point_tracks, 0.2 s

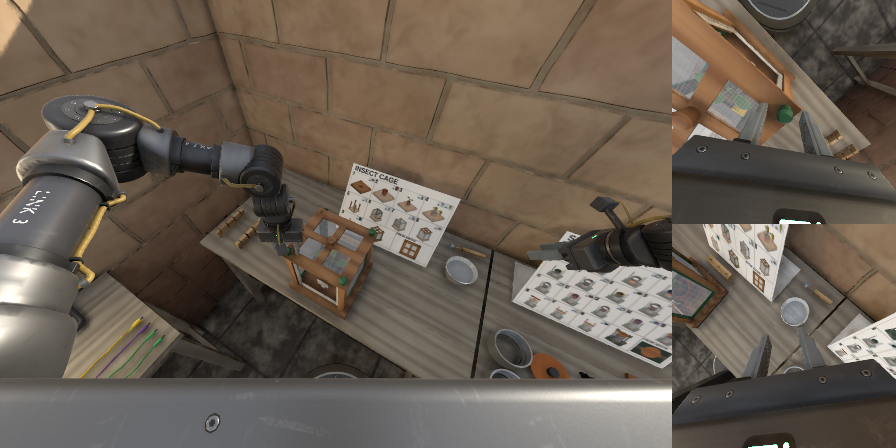R 498 67 543, -21 18 96, 91 -33 26, 38. L -143 76 663, 0 62 79, -100 0 0, 46. Base. Head 0 52. Camera 830, 0 -62 -79
0: (608.7, 246.9, 0.428)
1: (532.2, 255.1, 0.536)
2: (548.1, 246.4, 0.551)
10: (278.8, 223.6, 0.569)
11: (275.7, 248.6, 0.663)
12: (297.8, 248.5, 0.663)
base: (0.000, 0.000, 0.000)
head: (0.001, 0.906)

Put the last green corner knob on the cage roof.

0: (609.0, 247.1, 0.428)
1: (532.4, 255.2, 0.536)
2: (548.3, 246.5, 0.550)
10: (276.8, 217.7, 0.548)
11: (273.9, 244.3, 0.643)
12: (296.7, 244.2, 0.643)
